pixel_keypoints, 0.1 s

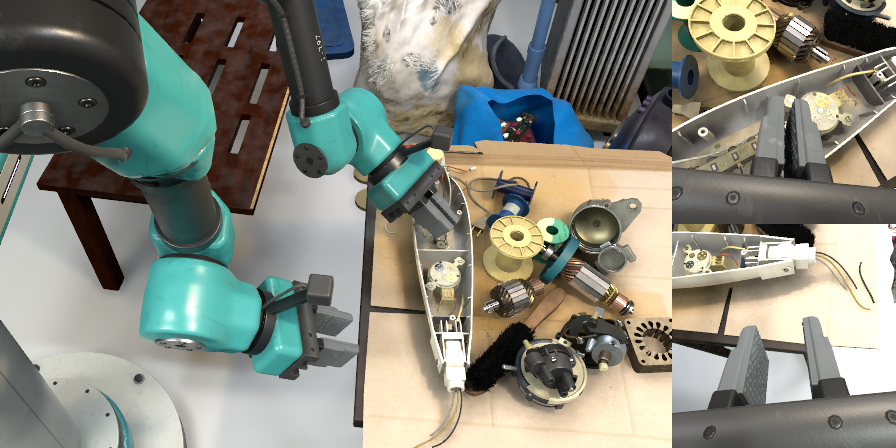R 3 132 770, 81 26 53, 16 76 -63, 30. L 149 -1 937, 69 72 7, -60 62 -51, 5. Camera 807, 0 -64 -77

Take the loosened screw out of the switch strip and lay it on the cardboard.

R410641500 L538401476592505485599490483
